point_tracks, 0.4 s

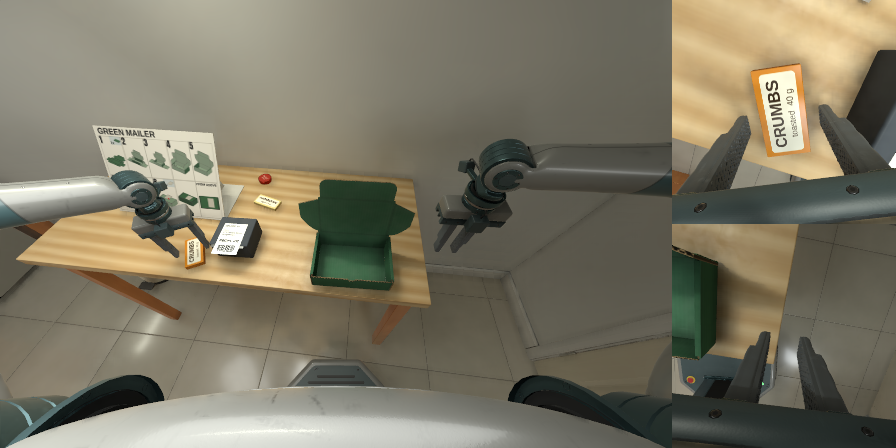R 290 59 589, 0 61 79, 100 6 -5, 32. L -466 78 721, 0 61 79, 92 -30 23, 80. Base. Head 0 52. Camera 1473, 0 -61 -79
0: (466.2, 216.4, 0.494)
1: (435.0, 244.7, 0.590)
2: (455.3, 246.0, 0.588)
10: (168.3, 224.7, 0.626)
11: (206.5, 242.3, 0.733)
12: (173.2, 252.4, 0.710)
base: (0.000, 0.000, 0.000)
head: (0.001, 0.907)

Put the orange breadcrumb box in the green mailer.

0: (466.2, 216.4, 0.494)
1: (435.0, 244.8, 0.591)
2: (455.2, 246.1, 0.588)
10: (172.1, 228.6, 0.640)
11: (209.1, 245.3, 0.747)
12: (176.6, 255.2, 0.724)
head: (-0.001, 0.907)
